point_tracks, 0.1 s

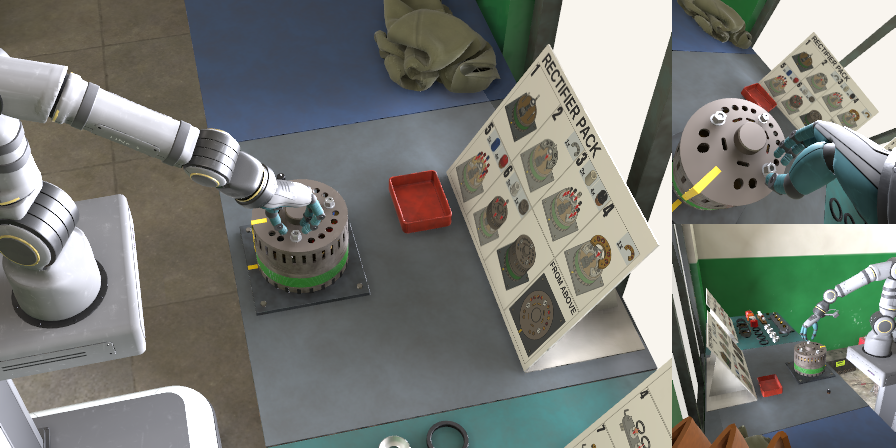R -63 4 1481, 1 65 76, 97 -19 15, 20, tips 13 23 104, 20 56 105, 6 56 105. Base. Camera 1279, -2 -65 -76
0: (289.1, 170.8, 1.389)
1: (279.5, 228.1, 1.478)
2: (305.9, 223.1, 1.484)
3: (0.013, 0.023, 0.104)
4: (0.020, 0.056, 0.105)
5: (0.006, 0.056, 0.105)
base: (0.000, 0.000, 0.000)

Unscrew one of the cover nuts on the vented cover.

0: (289.1, 169.5, 1.389)
1: (279.9, 222.5, 1.483)
2: (306.7, 226.2, 1.478)
